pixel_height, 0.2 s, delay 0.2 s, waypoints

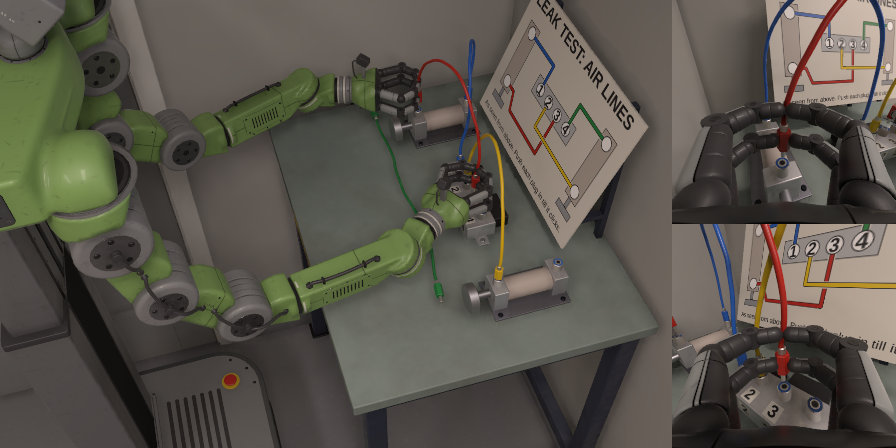R 202 1201 1097, 65 0 76, 76 0 -65, 0, tips 19 -8 131, 18 7 131, -18 11 128, -18 -14 130. L 106 1184 1330, 100 0 -5, -5 0 -100, 0, tips 19 8 130, 18 -7 131, -18 -12 129, -18 13 130. Base. Camera 1316, -5 77 63, 100 6 0

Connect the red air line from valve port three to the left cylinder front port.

R478174110t500518487i500473479m500478484r500525482 L420089130500500501500t500483488i500527477m500524483r500476483 B500501500
